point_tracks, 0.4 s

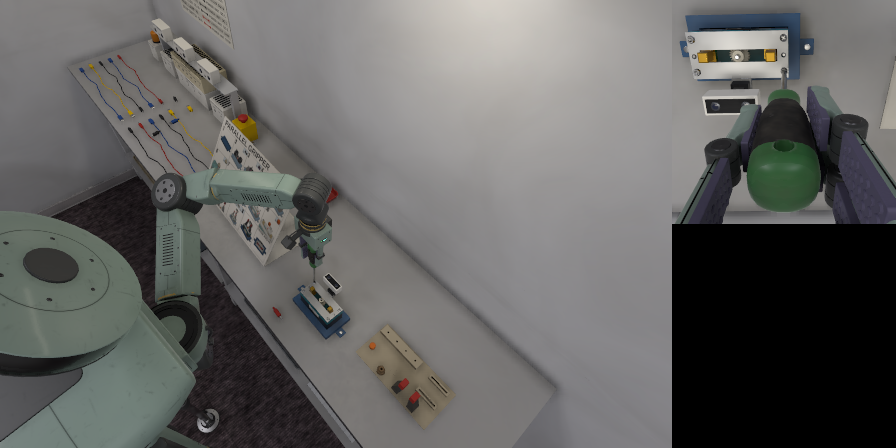R -59 83 1016, -3 59 80, -63 -64 44, 30. Base. Camera 1094, 3 -59 -81
0: (312.0, 227.7, 0.920)
1: (318.5, 260.7, 1.005)
2: (307.0, 248.0, 1.027)
base: (0.000, 0.000, 0.000)

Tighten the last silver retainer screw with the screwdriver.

0: (312.2, 227.3, 0.918)
1: (312.6, 257.2, 1.008)
2: (312.8, 250.6, 1.020)
